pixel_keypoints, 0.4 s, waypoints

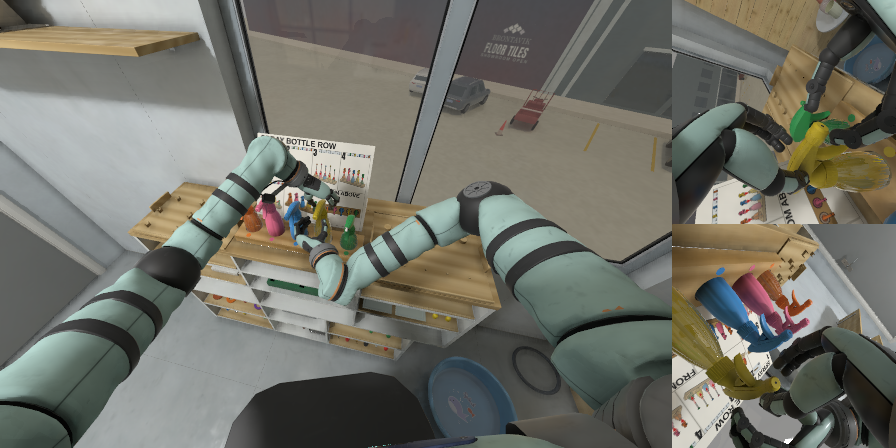R -55 -5 593, 19 -70 69, -98 -7 20, 29, tips 12 18 104, 20 60 105, 6 60 105. L -39 -52 625, 5 39 92, -99 -13 11, 33, tips 13 -17 104, 17 -62 106, 4 -62 105. Base. Head -6 45. Camera 632, 0 -68 -73

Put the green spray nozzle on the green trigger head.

R479562485505522509491515506t500500500i500500500m500500500 L501434449493470460515475454t500500500i500500500 E499500
